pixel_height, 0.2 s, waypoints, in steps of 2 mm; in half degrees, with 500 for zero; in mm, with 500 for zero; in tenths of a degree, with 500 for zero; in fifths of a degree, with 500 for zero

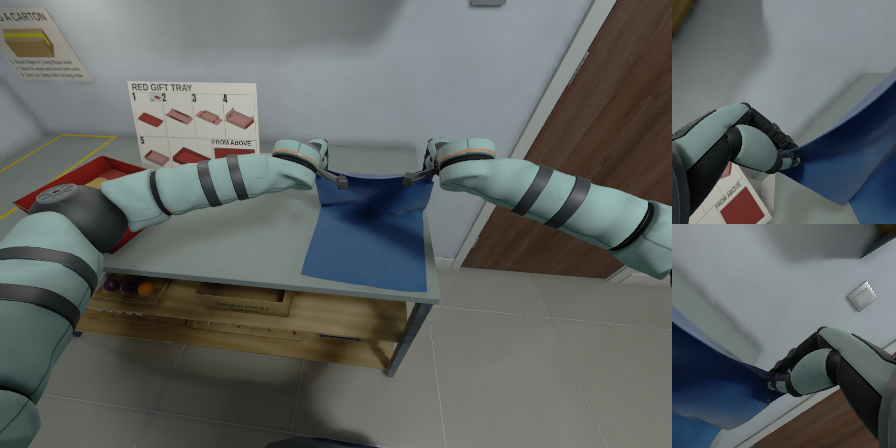R 200 346 490, 6 90 43, 12 -43 89, 0, tips 13 30 106, 18 40 105, 3 39 106. L -40 354 516, 6 89 44, -12 45 -89, 0, tips 13 -30 105, 18 -42 105, 4 -42 106. Base. Head 8 36. Camera 1310, -2 73 68, 100 3 0

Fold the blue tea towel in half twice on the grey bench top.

R426174478501500500500t501517494i498490496m501495498 L321172474501500500500t501484494i499509496m500506497 B500500500
